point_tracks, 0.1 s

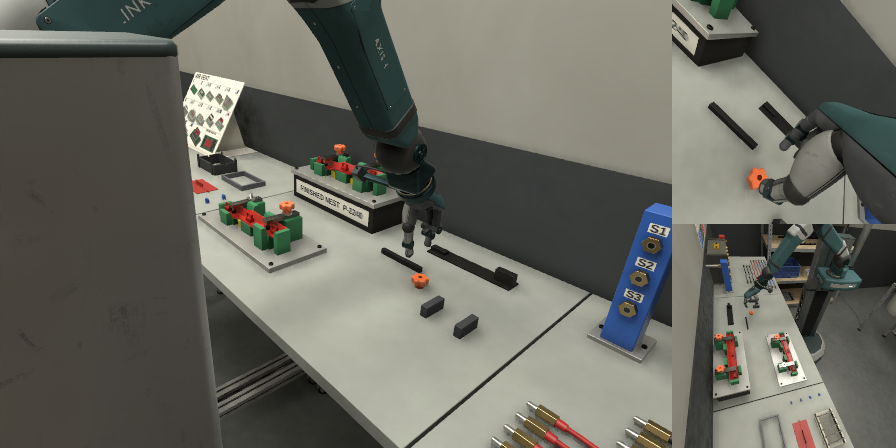R 158 40 811, -4 91 42, 71 -27 65, 28, tips 15 16 124, 15 76 125, 6 44 74. Base. Camera 445, 3 -91 -42
0: (426.6, 183.9, 0.761)
1: (410.9, 247.9, 0.796)
2: (425.8, 240.1, 0.827)
3: (0.015, 0.016, 0.124)
4: (0.015, 0.076, 0.125)
5: (0.006, 0.044, 0.074)
base: (0.000, 0.000, 0.000)

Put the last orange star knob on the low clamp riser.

0: (429.1, 201.4, 0.769)
1: (414.0, 264.0, 0.803)
2: (428.6, 255.8, 0.834)
3: (0.015, 0.017, 0.124)
4: (0.014, 0.076, 0.125)
5: (0.007, 0.044, 0.073)
